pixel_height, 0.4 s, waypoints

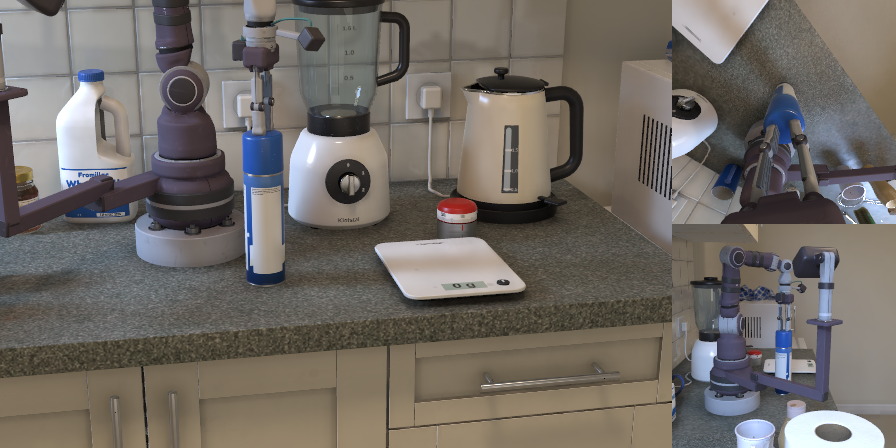R -101 338 1468, 0 100 0, -32 0 -95, 15. Camera 571, 0 31 95, 100 1 0

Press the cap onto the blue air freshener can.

R262117236500500500540
